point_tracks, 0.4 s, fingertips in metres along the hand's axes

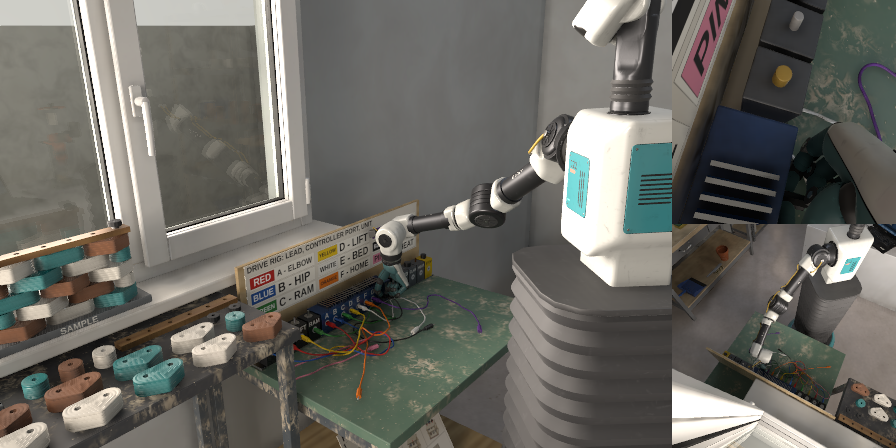R 142 234 1723, -47 87 12, 76 33 57, 0, tips 15 35 106, 19 56 108, 6 45 62, -10 43 56, -22 42 51. Base. Camera 783, -4 -95 -30
0: (398.8, 264.7, 1.708)
1: (378.0, 296.9, 1.717)
2: (382.5, 298.6, 1.728)
3 thumb: (0.015, 0.035, 0.106)
4 index: (0.019, 0.056, 0.108)
5 middle: (0.006, 0.045, 0.062)
6 ring: (-0.010, 0.043, 0.056)
7 little: (-0.022, 0.042, 0.051)
base: (0.000, 0.000, 0.000)

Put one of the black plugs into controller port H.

0: (400.6, 265.2, 1.709)
1: (379.3, 297.3, 1.715)
2: (383.4, 298.8, 1.728)
3 thumb: (0.021, 0.058, 0.090)
4 index: (0.023, 0.034, 0.091)
5 middle: (0.006, 0.046, 0.062)
7 little: (-0.022, 0.042, 0.050)
base: (0.000, 0.000, 0.001)
